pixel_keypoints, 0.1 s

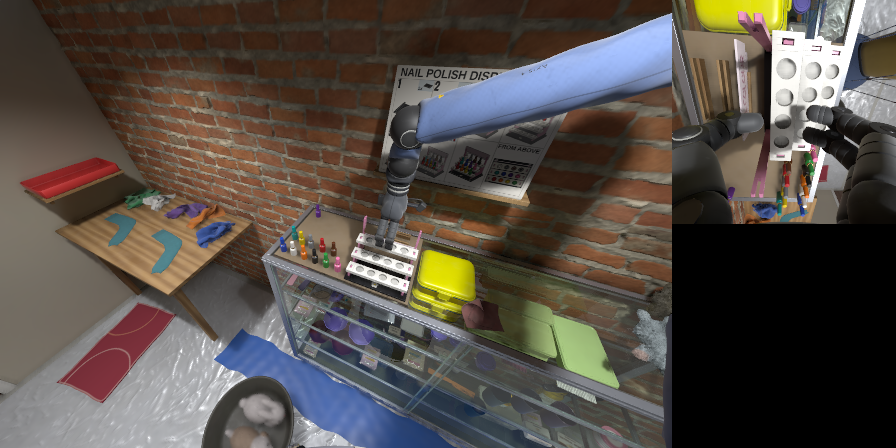R 172 45 741, 0 78 63, -42 57 -71, 49, tips 0 -37 160, 15 35 161, -15 35 161. Base. Head 0 40. Camera 1768, 0 -76 -65

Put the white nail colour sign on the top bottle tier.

R556474500553508504548531495t500492507i500508506m500509507 B500500500 E501500
